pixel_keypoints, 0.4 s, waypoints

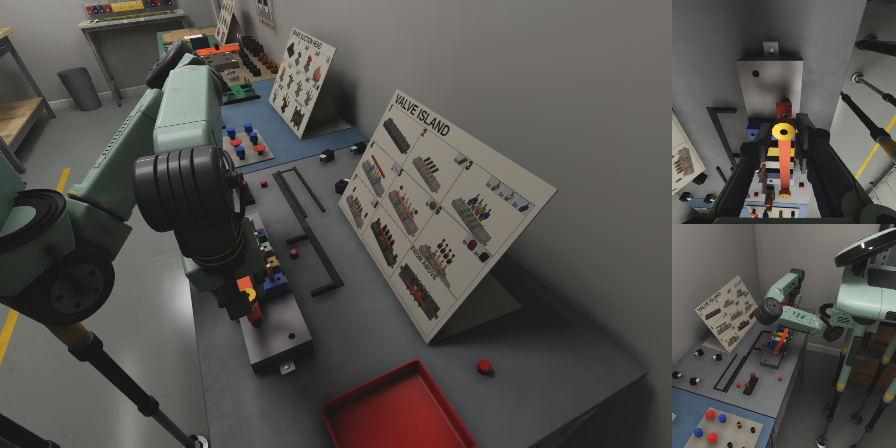R -137 103 509, -2 55 84, -92 33 -23, 29. Base. Camera 517, -6 -77 -64

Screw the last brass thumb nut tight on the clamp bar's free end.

R390554519424600513396616516 B500500500
